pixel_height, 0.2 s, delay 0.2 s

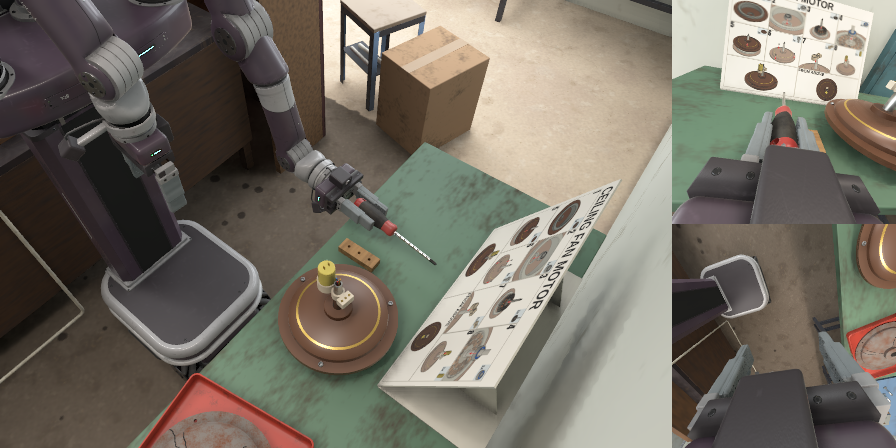R -290 624 549, 0 100 0, 71 1 -70, 94. L 76 805 623, 74 11 -67, -67 0 -74, 33. Base. Camera 865, 0 80 60, 100 0 0

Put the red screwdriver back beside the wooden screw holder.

R156183241500500500500 L373224033496502495491 B500500500
